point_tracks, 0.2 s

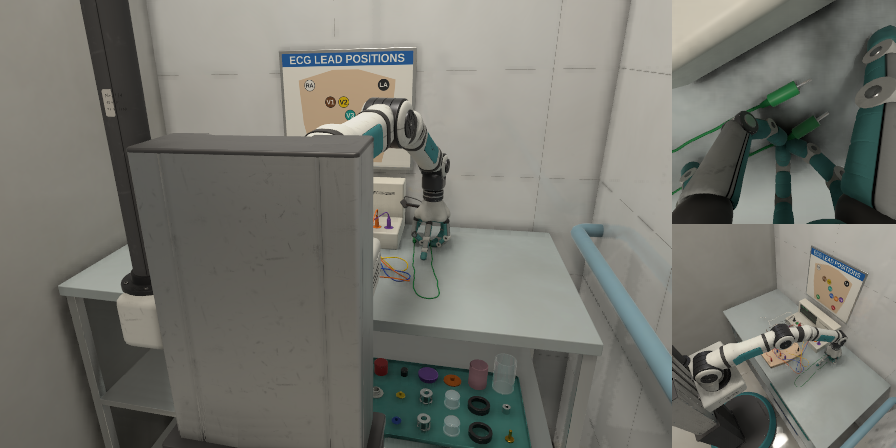R 290 66 1425, 3 94 35, 100 -1 -6, 2, tips 0 -8 134, 113 -36 129, 6 8 134, -6 7 134, -113 -37 129. Base. Camera 570, -3 -94 -35
0: (431.6, 207.4, 1.383)
1: (426.3, 244.7, 1.425)
2: (433.6, 244.6, 1.424)
3: (0.000, -0.008, 0.134)
4: (0.113, -0.036, 0.129)
5: (0.006, 0.008, 0.134)
6: (-0.006, 0.007, 0.134)
7: (-0.113, -0.037, 0.129)
base: (0.000, 0.000, 0.000)

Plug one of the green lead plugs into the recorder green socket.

0: (431.4, 208.3, 1.384)
1: (426.4, 245.5, 1.426)
2: (433.1, 245.5, 1.425)
3: (0.000, -0.007, 0.133)
5: (0.005, 0.007, 0.133)
6: (-0.003, 0.005, 0.133)
7: (-0.112, -0.037, 0.130)
